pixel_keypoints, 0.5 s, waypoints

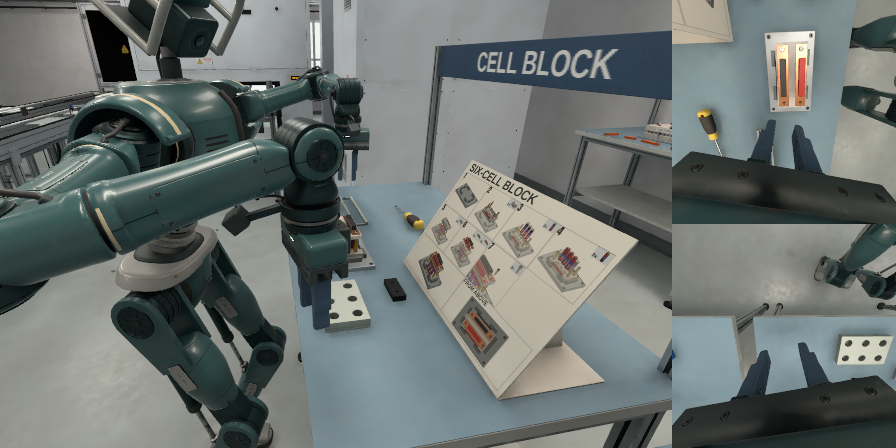R -28 109 476, 1 91 42, -39 -38 84, 40. L 29 -129 961, 1 91 42, -100 -3 7, 24. Base. Camera 484, -1 -91 -42

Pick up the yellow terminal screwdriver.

R474499500486643500470604500 L570412570550458604574457612 B500500500
